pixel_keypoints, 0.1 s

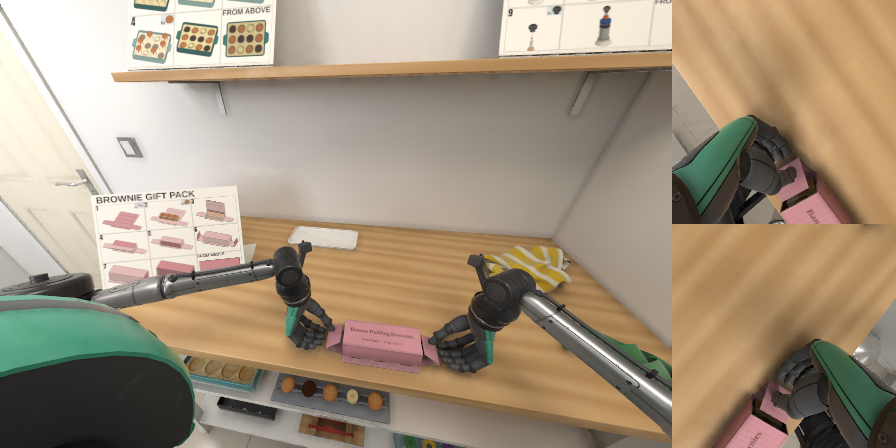R 235 273 510, -68 56 47, 72 64 28, 17, tips 15 31 125, 21 63 125, 4 62 125, -12 63 122, -28 65 109. L -26 257 547, 71 65 28, 69 -55 -47, 16, tips 15 -32 124, 21 -63 125, 4 -62 125, -13 -63 122, -27 -65 109. Base. Head 28 30. Camera 535, -2 -85 -53

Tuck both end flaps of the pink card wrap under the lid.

R653650501595670498606684503t500499500i500500500m500501500r500500500l500500500 L451615500495650496484660503t500501500i499499500m500500500r500500500l499500500 B500500500 E499500
